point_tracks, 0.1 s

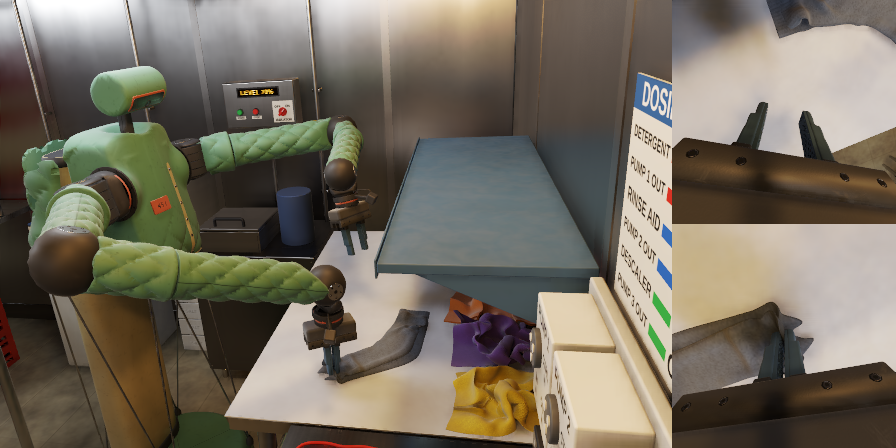R -7 326 1241, 8 94 34, -96 17 -24, 4. L 59 66 1505, 23 96 16, -75 28 -60, 40. Base. Camera 1646, -8 -94 -34
0: (327.8, 320.3, 1.200)
1: (337.2, 365.5, 1.244)
2: (327.0, 367.9, 1.238)
10: (346.8, 204.9, 1.486)
11: (348.6, 250.5, 1.486)
12: (364.5, 243.8, 1.523)
base: (0.000, 0.000, 0.000)

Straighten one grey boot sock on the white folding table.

0: (329.4, 318.0, 1.198)
1: (339.2, 363.2, 1.242)
2: (328.0, 365.9, 1.236)
10: (346.9, 205.1, 1.486)
11: (348.8, 250.6, 1.486)
12: (364.6, 243.9, 1.523)
